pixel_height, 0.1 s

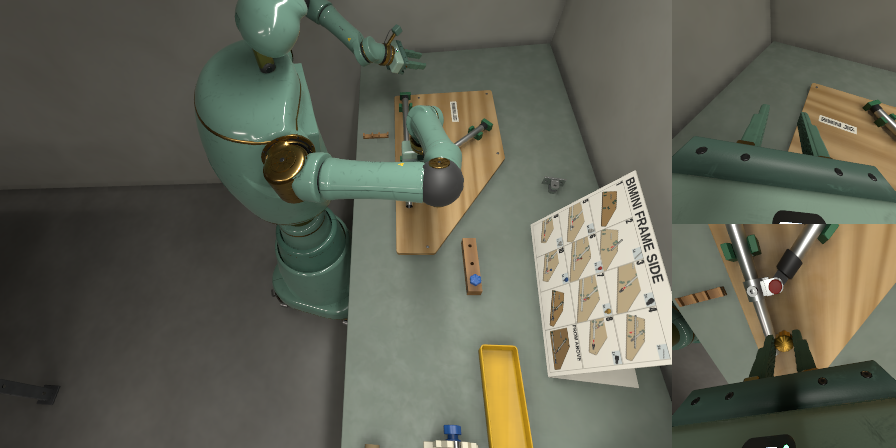R 124 934 718, 0 100 -1, 100 0 -6, 24. L 171 896 1178, 86 45 23, 19 13 -97, 41. Base. Camera 1026, -12 85 51, 99 14 0

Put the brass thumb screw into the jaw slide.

R412161093501481500476 L419060131 B500500500
